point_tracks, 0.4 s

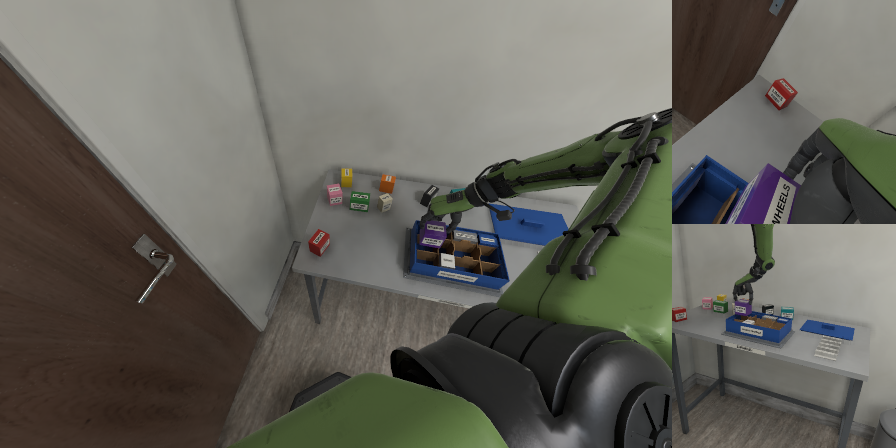R 301 11 731, 1 61 79, -98 -16 14, 39, tips 15 9 125, 15 83 126, 7 44 67, -10 41 59. Base. Head -25 52. Camera 731, 0 -61 -79
0: (448.8, 199.1, 0.636)
1: (444.5, 228.2, 0.727)
2: (424.4, 224.9, 0.735)
3: (0.015, 0.009, 0.125)
4: (0.015, 0.083, 0.126)
5: (0.007, 0.044, 0.067)
6: (-0.010, 0.041, 0.059)
base: (0.000, 0.000, 0.000)
head: (-0.438, 0.909)

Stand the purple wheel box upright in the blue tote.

0: (448.1, 200.3, 0.640)
1: (441.3, 228.7, 0.732)
2: (426.4, 226.3, 0.738)
3: (0.015, 0.015, 0.125)
4: (0.015, 0.078, 0.125)
5: (0.007, 0.044, 0.066)
